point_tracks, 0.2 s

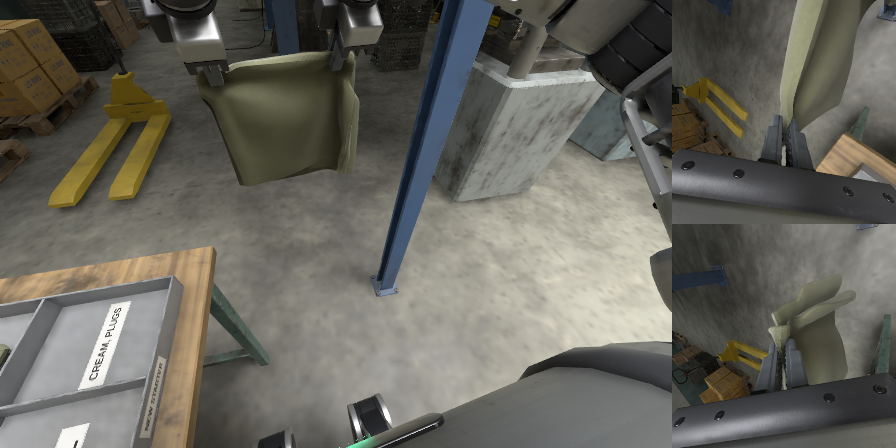R -2 -282 430, -22 10 97, 28 96 -3, 7. L -185 -229 382, -22 10 97, 28 96 -4, 6. Base. Head -17 49. Camera 467, 0 -66 -75
0: (354.3, -13.7, 0.314)
1: (331.5, 50.1, 0.431)
2: (336.0, 64.8, 0.430)
10: (184.2, -6.8, 0.266)
11: (214.9, 79.6, 0.382)
12: (210.4, 63.3, 0.383)
base: (0.000, 0.000, 0.000)
head: (-0.301, 0.851)

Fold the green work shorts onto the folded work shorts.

0: (354.9, -14.7, 0.312)
1: (331.9, 49.4, 0.429)
2: (336.4, 64.2, 0.428)
10: (183.6, -7.9, 0.264)
11: (214.5, 79.2, 0.380)
12: (209.8, 62.5, 0.381)
base: (0.003, 0.000, 0.000)
